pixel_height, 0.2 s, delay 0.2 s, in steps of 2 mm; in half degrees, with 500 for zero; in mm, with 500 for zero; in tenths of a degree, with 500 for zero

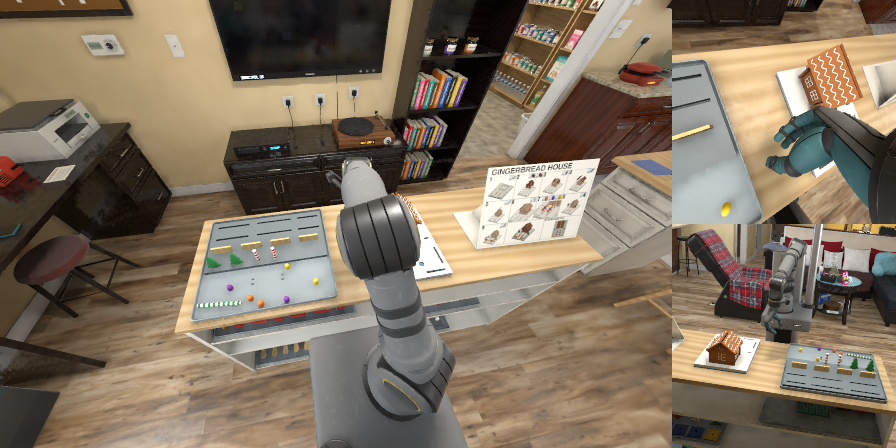R 30 549 471, -45 85 -27, 68 53 51, 21, tips 13 22 105, 20 56 106, 5 57 105. Base. Camera 1555, 0 76 65, 100 0 0

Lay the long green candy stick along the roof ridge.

R310242490517457482500t500500500i500500500m500500500 B500500500
